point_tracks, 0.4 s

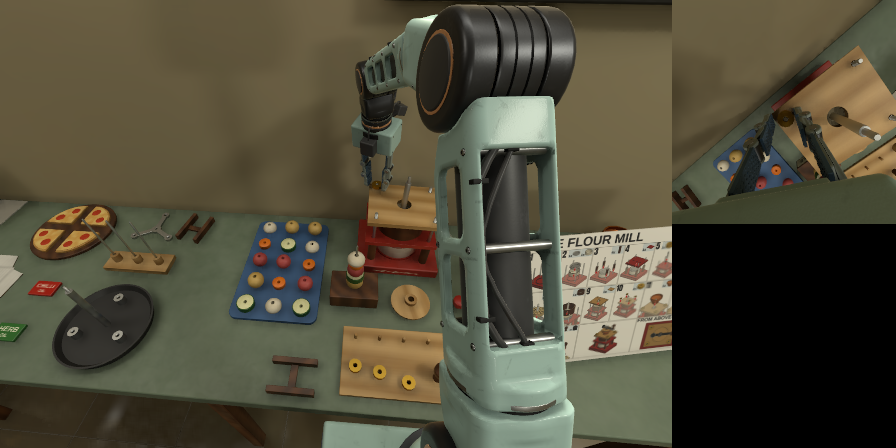R 106 -115 796, 11 56 82, 87 35 -35, 36. Base. Head 4 46. Camera 706, 0 -69 -72
0: (375.5, 143.5, 0.697)
1: (365.8, 175.8, 0.806)
2: (385.4, 182.3, 0.786)
base: (0.000, 0.000, 0.000)
head: (0.071, 0.804)

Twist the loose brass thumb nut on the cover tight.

0: (384.0, 143.5, 0.696)
1: (365.9, 180.8, 0.791)
2: (385.9, 176.8, 0.801)
